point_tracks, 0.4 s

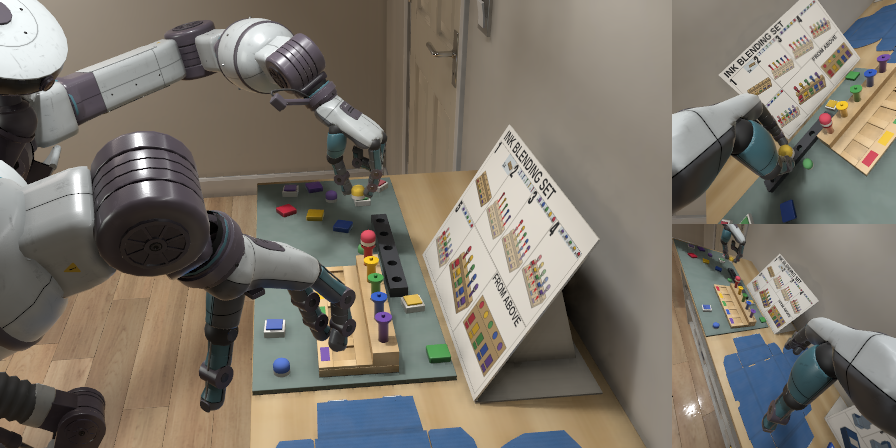R -62 134 750, 3 88 47, 74 -34 59, 119, tips 21 -14 152, 30 130 154, 6 130 155. L 43 -69 1410, 5 88 47, -95 -10 28, 10, tips 21 -36 154, 24 -76 155, 9 -56 79. Base. Camera 763, -3 -88 -48
0: (263.5, 253.8, 0.694)
1: (213.8, 391.3, 0.710)
2: (324.6, 329.0, 0.791)
3: (0.021, -0.014, 0.152)
4: (0.030, 0.130, 0.154)
5: (0.006, 0.130, 0.155)
10: (355.7, 124.8, 1.353)
11: (350.4, 185.0, 1.414)
12: (365.8, 186.3, 1.405)
13: (0.021, -0.036, 0.154)
14: (0.024, -0.076, 0.155)
15: (0.009, -0.056, 0.079)
base: (0.000, 0.000, 0.000)

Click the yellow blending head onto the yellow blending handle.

0: (263.1, 253.8, 0.693)
1: (213.5, 391.4, 0.709)
2: (324.4, 328.8, 0.791)
3: (0.021, -0.013, 0.152)
10: (363.5, 146.5, 1.263)
11: (360.7, 210.2, 1.322)
12: (371.7, 211.3, 1.316)
13: (0.023, -0.050, 0.150)
14: (0.025, -0.063, 0.151)
